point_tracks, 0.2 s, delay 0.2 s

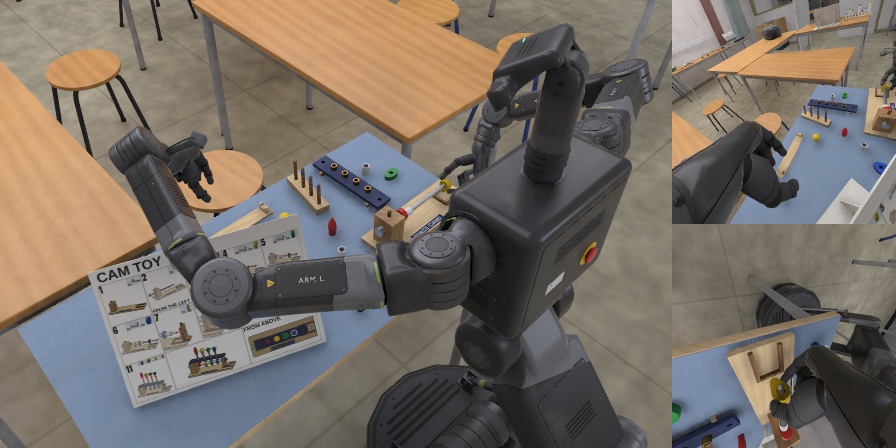R 298 -107 1599, -87 47 14, 49 85 19, 15, tips 16 25 124, 15 67 125, 7 44 67, -10 42 60, -21 40 53. L -262 -74 1230, 34 65 68, 3 71 -70, 23, tips 15 -21 124, 15 -73 125, 6 -43 74, -10 -40 66, -22 -39 60. Base. Camera 1878, 0 -70 -72
0: (487.9, 160.9, 1.583)
1: (444.0, 176.9, 1.596)
2: (450.0, 188.4, 1.603)
3: (0.016, 0.025, 0.124)
4: (0.015, 0.067, 0.125)
5: (0.007, 0.044, 0.067)
6: (-0.010, 0.042, 0.060)
7: (-0.021, 0.040, 0.053)
10: (176.0, 143.4, 1.148)
11: (205.5, 193.9, 1.215)
12: (207.9, 179.8, 1.245)
13: (0.015, -0.021, 0.124)
14: (0.015, -0.073, 0.125)
15: (0.006, -0.043, 0.074)
16: (-0.010, -0.040, 0.066)
17: (-0.022, -0.039, 0.060)
base: (0.000, 0.000, 0.000)

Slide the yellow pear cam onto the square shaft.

0: (484.2, 163.7, 1.576)
1: (441.4, 182.2, 1.591)
2: (444.9, 188.8, 1.595)
3: (0.017, 0.030, 0.123)
4: (0.016, 0.061, 0.124)
5: (0.007, 0.044, 0.066)
10: (175.8, 143.4, 1.148)
11: (205.4, 193.8, 1.215)
12: (207.8, 179.7, 1.245)
15: (0.006, -0.044, 0.073)
17: (-0.021, -0.039, 0.059)
